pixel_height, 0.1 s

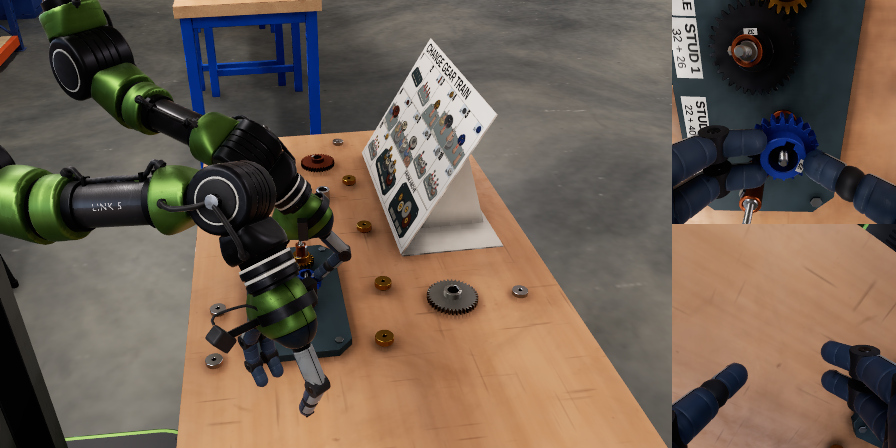R -68 568 550, 0 100 0, -67 0 74, 52, tips 0 -35 145, 12 34 147, -12 34 147. L -60 635 840, 1 100 0, 100 -1 6, 22, tips 0 21 129, 12 -19 130, -12 -18 130. Base. Camera 698, -1 53 85, 100 2 0

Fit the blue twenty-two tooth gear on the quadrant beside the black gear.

R286385130500500500501t500500500i500500500m500500500 L306280061500500500485t500496498i500504499m500505498 B500500500
